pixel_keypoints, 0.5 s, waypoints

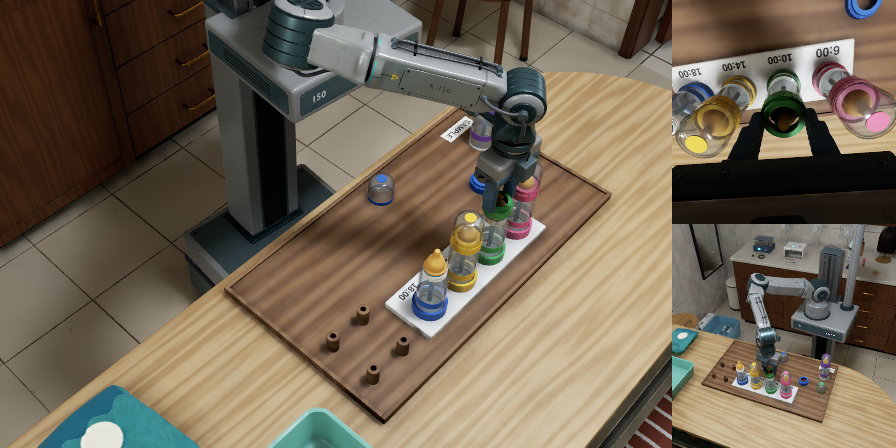R 278 -46 1481, -1 65 76, 73 -51 46, 43. Base. Camera 1260, 1 -65 -76

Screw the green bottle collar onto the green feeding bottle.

R672389505650476506670453503 B500500500
